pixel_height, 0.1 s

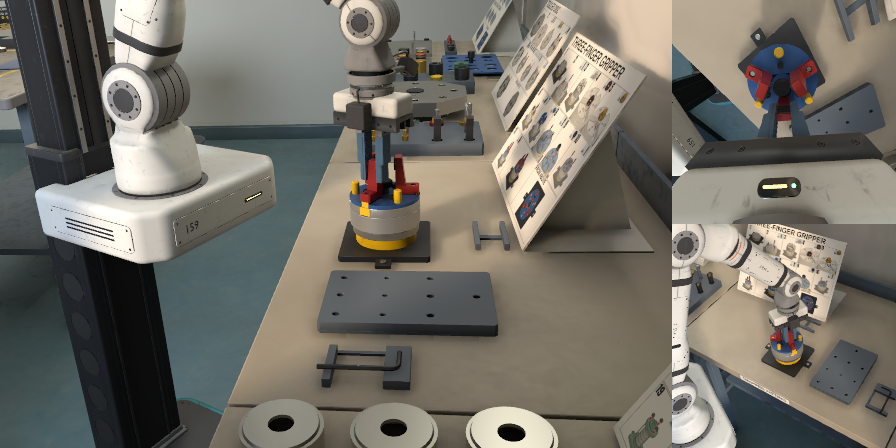R 41 340 997, 0 100 0, 80 0 -60, 17. Base. Camera 468, -2 39 92, 100 5 0

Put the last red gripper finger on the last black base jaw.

R374170130500500500515 B500500500
